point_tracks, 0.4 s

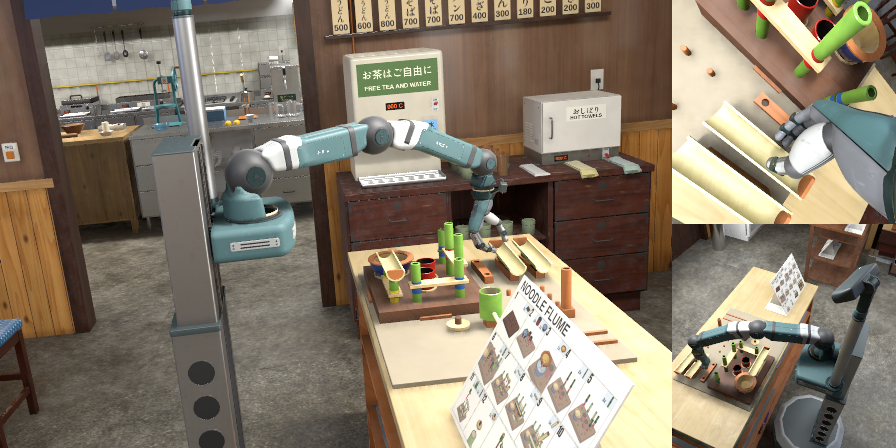R 459 55 2031, 66 71 24, -75 65 12, 28, tips 15 25 125, 24 68 125, 6 68 125. Base. Camera 736, -8 -96 -27
0: (470.8, 211.9, 2.002)
1: (503.3, 236.8, 2.028)
2: (490.1, 247.7, 2.033)
3: (0.015, 0.025, 0.125)
4: (0.024, 0.068, 0.125)
5: (0.006, 0.068, 0.125)
base: (0.000, 0.000, 0.000)

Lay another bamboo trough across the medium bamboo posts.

0: (470.9, 214.6, 2.005)
1: (503.5, 239.0, 2.031)
2: (490.4, 250.1, 2.037)
